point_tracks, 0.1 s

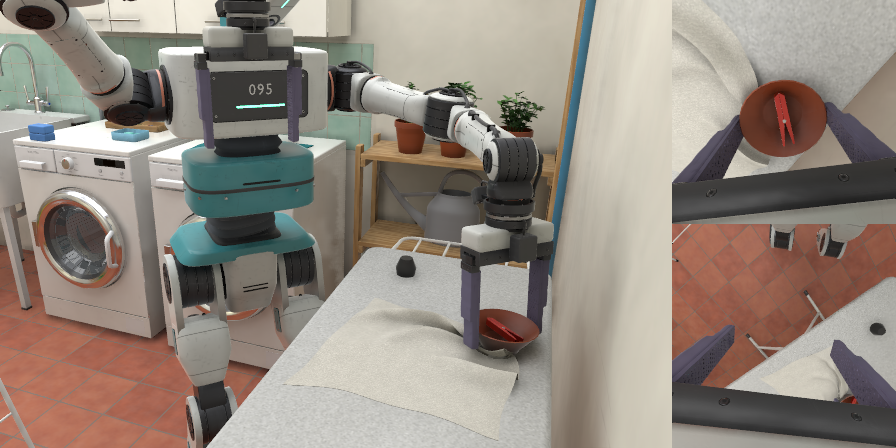R -134 -140 896, -1 94 35, 91 -14 40, 128. L 252 162 840, 3 97 24, 93 -12 35, 103. Camera 1345, 1 -94 -35
0: (248.4, 57.7, 0.854)
1: (205.4, 139.1, 0.866)
2: (294.8, 132.3, 0.925)
10: (505.8, 254.1, 0.811)
11: (535.2, 323.1, 0.862)
12: (467.8, 338.2, 0.818)

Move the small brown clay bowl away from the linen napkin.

0: (248.4, 57.7, 0.854)
1: (205.5, 139.2, 0.866)
2: (294.8, 132.3, 0.925)
10: (505.6, 252.0, 0.811)
11: (533.6, 321.4, 0.860)
12: (469.5, 335.9, 0.819)
